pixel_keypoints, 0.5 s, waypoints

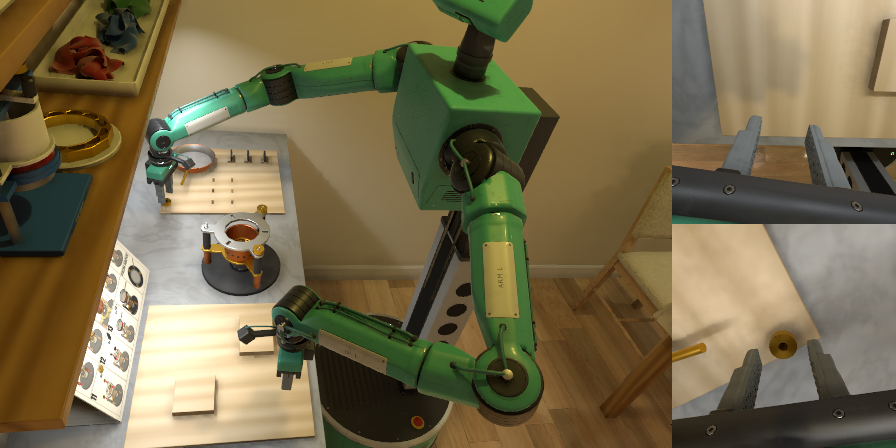R -516 -90 1479, -14 75 65, -16 63 -76, 44. L -101 313 1023, -14 75 65, 1 -65 76, 42. Base. Camera 1015, 14 -75 -65

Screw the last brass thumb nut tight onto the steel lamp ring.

R327416513 L456671501 B500500500
